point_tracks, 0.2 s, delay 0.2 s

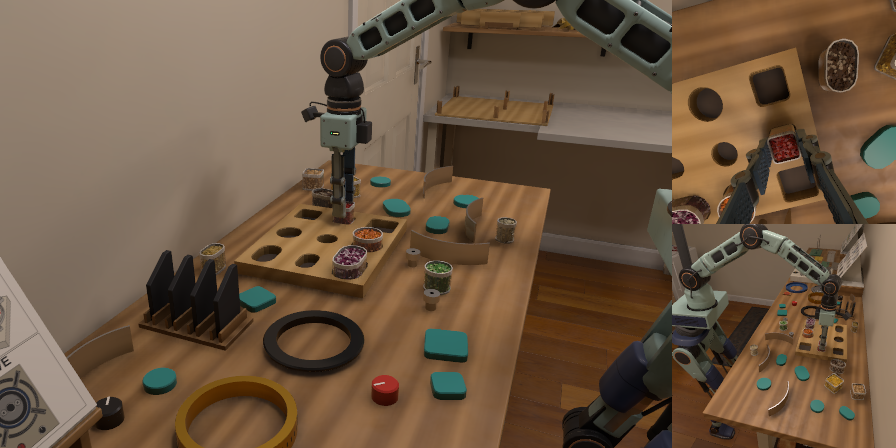R 14 -43 1154, 0 91 41, 35 -38 85, 35. Base. Camera 496, 0 -91 -41
0: (342.8, 142.6, 1.105)
1: (337.4, 206.4, 1.131)
2: (347.0, 196.7, 1.178)
base: (0.000, 0.000, 0.000)

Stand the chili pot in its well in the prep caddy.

0: (342.9, 148.0, 1.109)
1: (338.2, 210.6, 1.138)
2: (346.3, 202.3, 1.178)
